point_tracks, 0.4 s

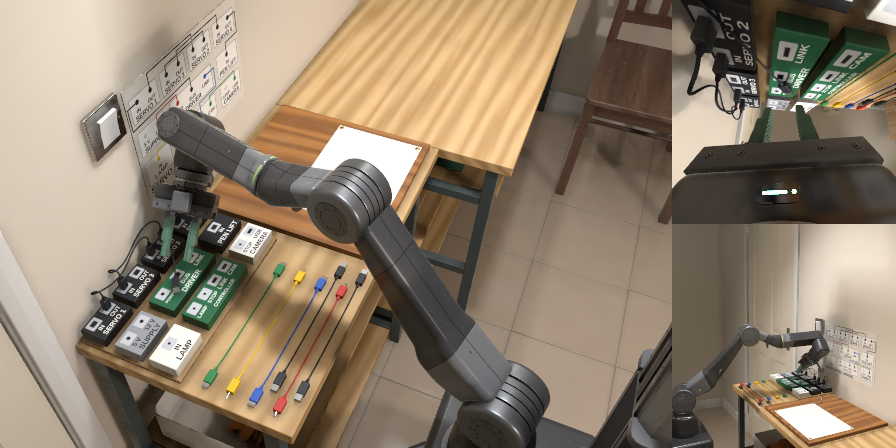R -295 52 1253, -20 98 3, 98 20 -4, 33. Base. Camera 1045, 1 -69 -72
0: (188.1, 187.8, 1.250)
1: (161.9, 248.5, 1.254)
2: (189.6, 254.1, 1.252)
base: (0.000, 0.000, 0.000)

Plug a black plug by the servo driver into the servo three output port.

0: (187.1, 197.9, 1.267)
1: (162.1, 258.5, 1.267)
2: (189.0, 263.5, 1.259)
